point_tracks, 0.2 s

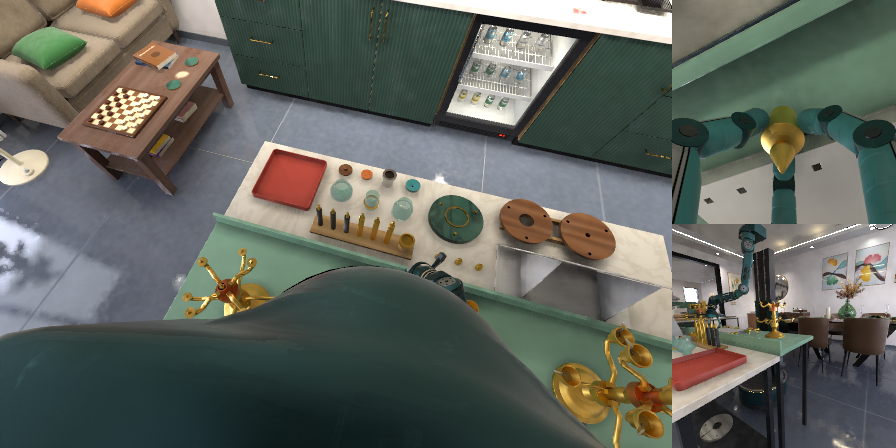R 242 210 911, 0 46 89, 32 84 -44, 27, tips 0 -22 152, 18 10 152, -20 12 151. Base. Camera 1719, 0 -46 -89
0: (422.6, 279.0, 0.804)
1: (409.1, 283.0, 0.921)
2: (415.7, 297.3, 0.900)
3: (0.000, -0.022, 0.152)
4: (0.018, 0.010, 0.152)
5: (-0.020, 0.012, 0.151)
base: (0.000, 0.000, 0.000)

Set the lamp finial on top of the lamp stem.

0: (423.3, 278.1, 0.798)
1: (410.7, 284.6, 0.911)
2: (415.1, 294.3, 0.897)
3: (0.000, -0.007, 0.145)
4: (-0.002, 0.000, 0.141)
5: (-0.001, 0.002, 0.142)
